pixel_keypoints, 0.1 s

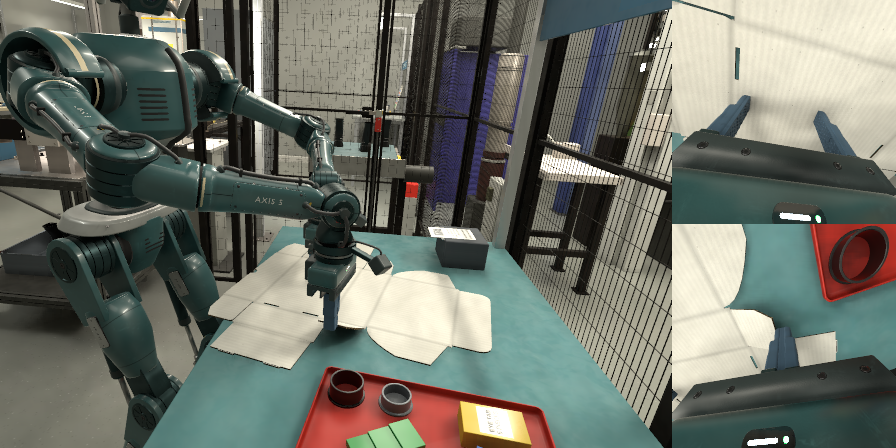R -9 168 691, -5 94 33, -34 29 -89, 0. L -34 109 964, -5 94 33, -32 30 -90, 90. Base. Camera 442, 5 -94 -34

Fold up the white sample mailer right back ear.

R500538509499626513494637507 L487503505476588502493558508 B500500500
